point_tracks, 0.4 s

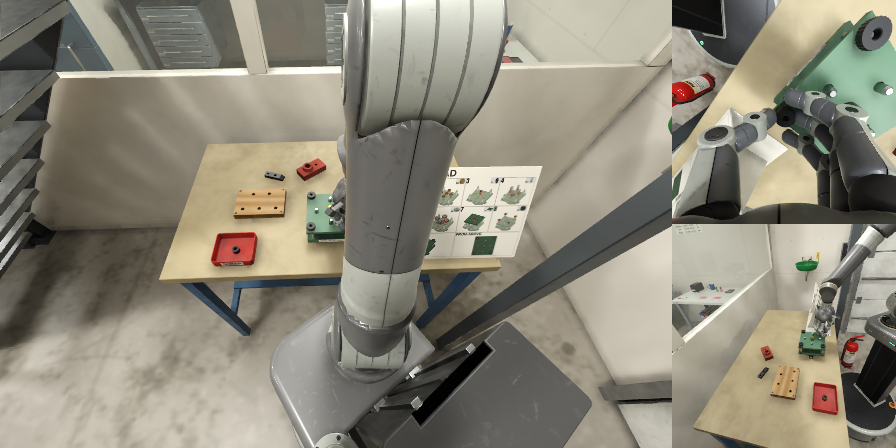R 50 -2 822, 0 58 82, -67 -61 43, 22, tips 0 -21 175, 30 9 174, 0 24 178, -30 8 174. Base. Head -36 55. Camera 795, 0 -57 -82
0: (353.7, 196.6, 0.724)
1: (356.2, 226.5, 0.813)
2: (346.8, 218.2, 0.831)
3: (0.000, -0.021, 0.175)
4: (0.030, 0.009, 0.174)
5: (0.000, 0.024, 0.178)
6: (-0.030, 0.008, 0.174)
base: (0.000, 0.000, 0.000)
head: (-0.629, 0.960)

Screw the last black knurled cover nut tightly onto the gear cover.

0: (352.6, 196.1, 0.725)
1: (350.4, 225.5, 0.815)
2: (350.9, 218.3, 0.831)
3: (0.000, -0.014, 0.172)
4: (0.030, 0.015, 0.176)
5: (0.000, 0.014, 0.176)
6: (-0.030, 0.014, 0.176)
